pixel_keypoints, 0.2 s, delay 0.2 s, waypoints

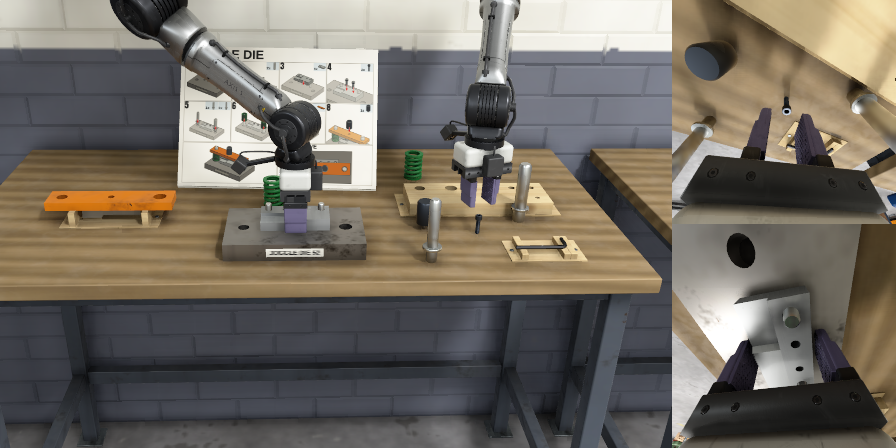R -74 -14 1357, -2 90 44, -5 -45 89, 70. L 263 -51 1376, -1 90 44, 94 -14 30, 32. Base. Camera 636, 2 -90 -44

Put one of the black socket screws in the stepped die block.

R458371490459481490459449490 L649373504655462503630467503 B500500500
